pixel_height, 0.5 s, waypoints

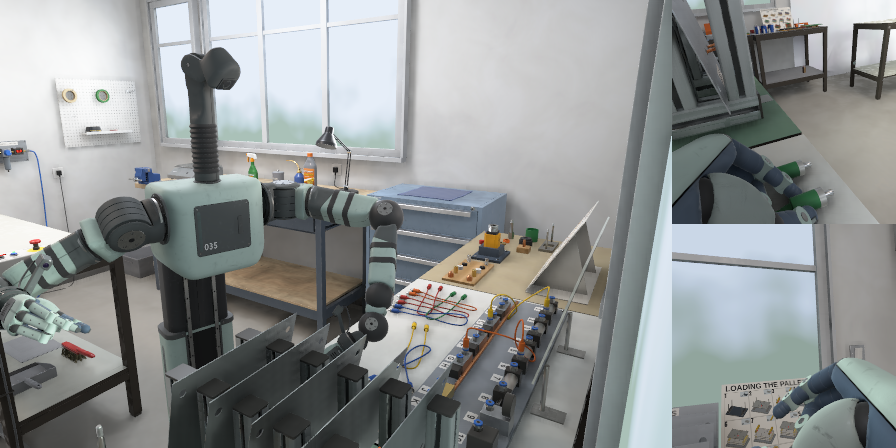R -379 312 620, 91 41 1, 22 -46 -86, 17, tips 13 19 105, 13 60 105, 5 37 62, -8 34 55. L -79 622 983, -59 73 34, 53 3 85, 1, tips 16 -29 104, 15 -50 106, 5 -36 59, -8 -34 53. Base. Camera 632, 0 25 97, 100 1 0

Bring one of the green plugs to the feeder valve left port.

R076327320500500500499t500500500i500500500m500499500r500500499 L304370020500500500499t499485494i501517493m500500496r500500497 B500500500
